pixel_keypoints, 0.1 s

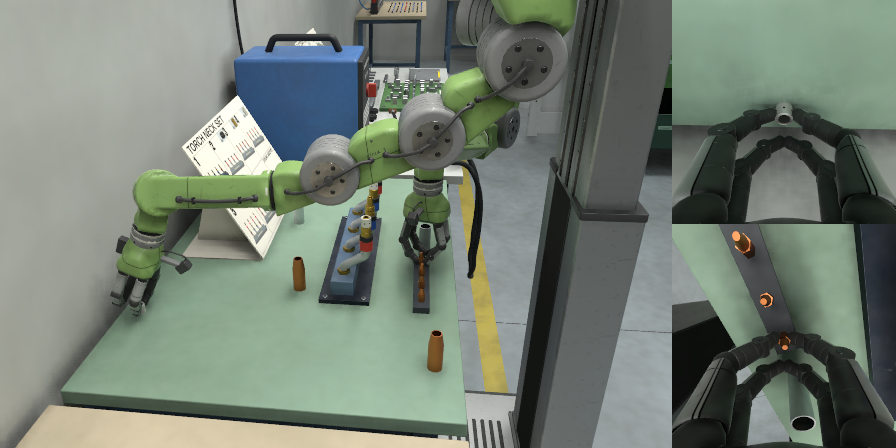R 190 66 1237, 2 89 45, -89 -18 41, 7, tips 19 -11 147, 18 12 147, -18 6 146, -18 -6 145. L -395 150 1117, -34 81 47, -13 45 -88, 14, tips 18 15 146, 18 -15 146, -18 -5 146, -18 6 146. Base. Camera 652, -3 -89 -45

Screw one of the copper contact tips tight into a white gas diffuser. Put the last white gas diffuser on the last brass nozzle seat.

R589463496591540498582538495t500510496i500486494m500490495r500511495 L307534496294612502298604491t500492497i500512496m500512494r500489494 B500500500
